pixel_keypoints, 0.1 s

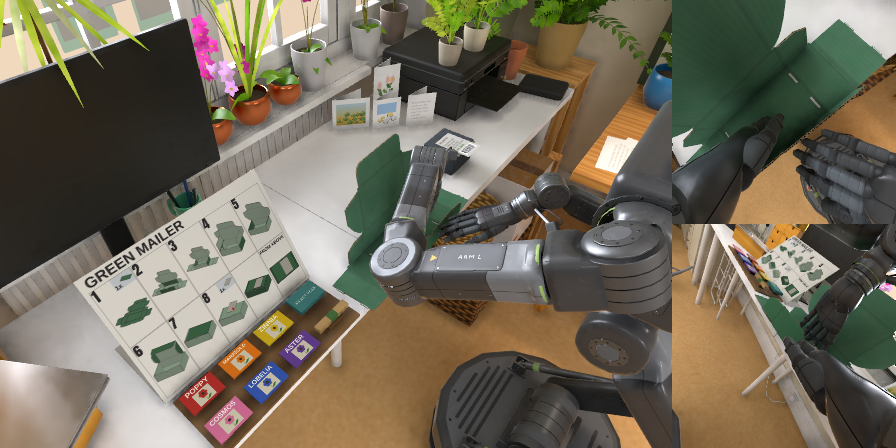R 368 59 1168, -16 71 69, -99 -12 -10, 29, tips 56 104 74, 27 143 97, 5 153 102, -17 145 98, -40 123 85. L 254 35 1122, 52 83 20, 55 -15 -82, 30, tips 55 -104 74, 27 -144 97, 4 -154 102, -18 -145 97, -40 -123 85. Base. Camera 1609, -2 -72 -69

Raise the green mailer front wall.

R655479498650532497629529499t501500500i501500500m500500500r499500500l500500500 L577468509608525506599528496t500500499i500501500m500519517r500500500l500500500 B500500500
